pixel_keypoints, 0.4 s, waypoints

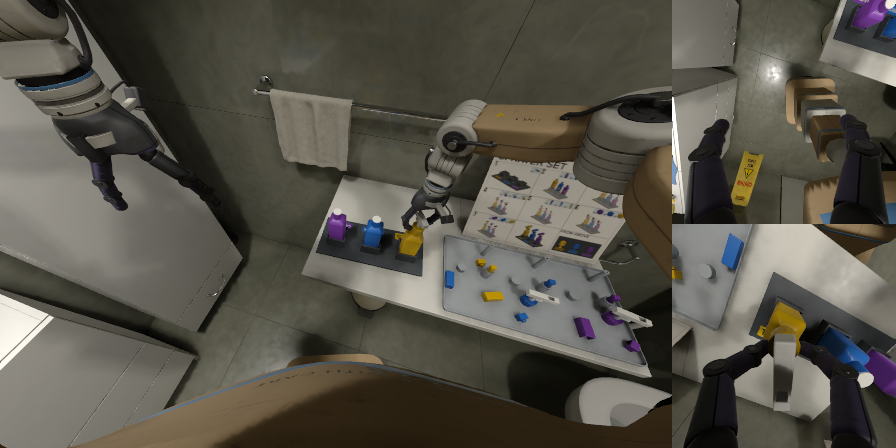R 236 4 649, 1 59 81, -99 14 -9, 28, tips 0 -23 146, 0 22 146. L -268 -35 353, 0 61 79, 100 -3 2, 126, tips 0 75 146, 0 -74 147. Base. Camera 686, 0 -61 -79

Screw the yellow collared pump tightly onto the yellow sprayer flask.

R594458502586501496575500507t500522491i500470487 L269359500377464500284467500 B500500500
